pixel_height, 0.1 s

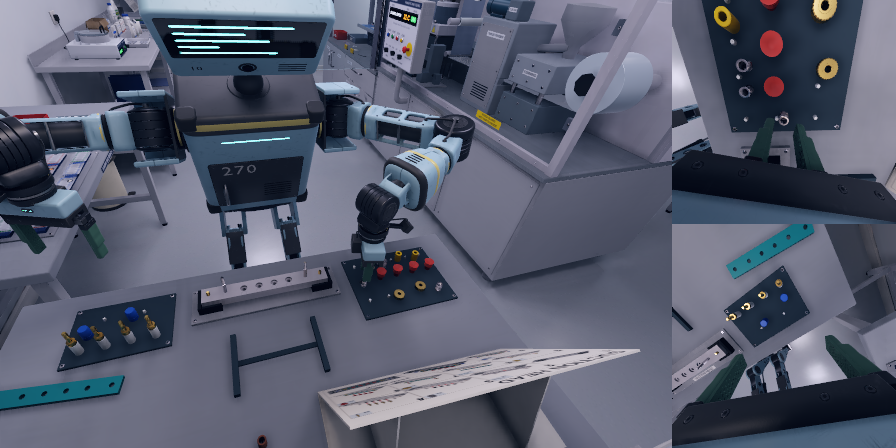R -479 445 437, 0 100 0, -100 0 5, 110. L 110 597 548, 0 100 0, 5 0 -100, 28. Base. Camera 657, 4 63 77, 100 -6 0

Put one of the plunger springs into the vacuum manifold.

L365271055
